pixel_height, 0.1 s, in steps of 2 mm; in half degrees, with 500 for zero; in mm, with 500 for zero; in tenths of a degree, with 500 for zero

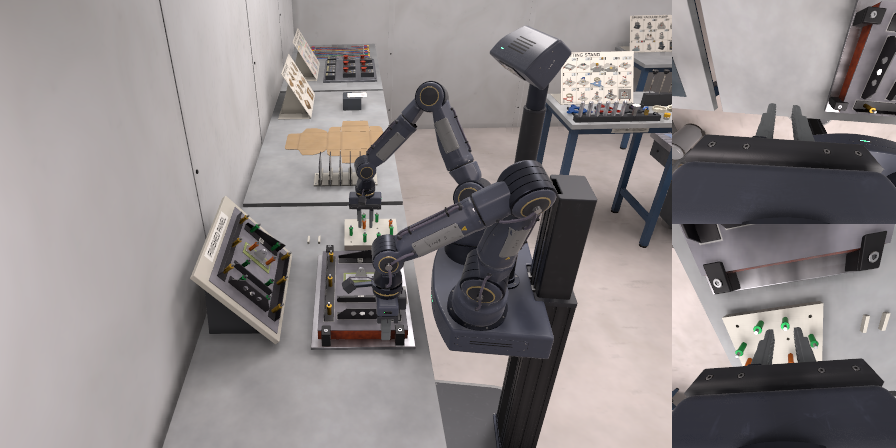R 77 1014 1585, 1 100 -1, -100 1 8, 28. L 93 892 920, 0 100 0, 2 0 100, 22. Base. Camera 1966, -2 54 84, 100 3 0

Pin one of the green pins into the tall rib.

R364225469500494500500 L384329537 B500500500
